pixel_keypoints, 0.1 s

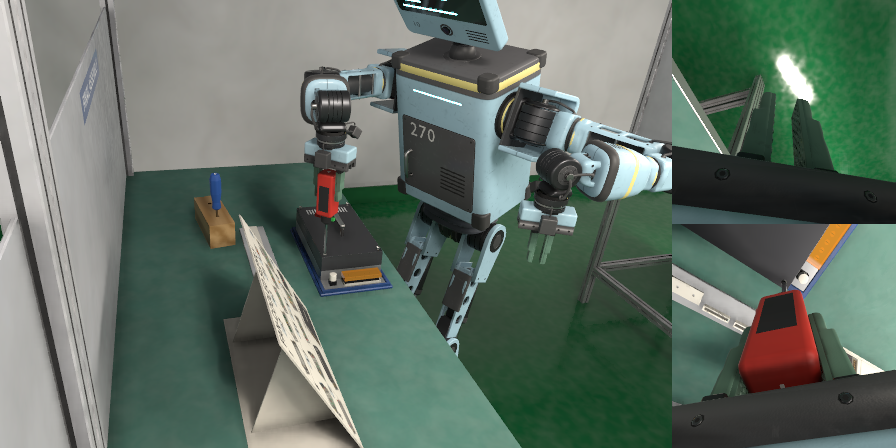R -18 -72 1337, -5 89 46, 88 26 -39, 42. L 443 72 1258, -6 89 46, 97 15 -17, 16. Base. Camera 806, 6 -88 -46

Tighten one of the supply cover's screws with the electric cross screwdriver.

R493384502482453501501460504 L710474500 B500500500
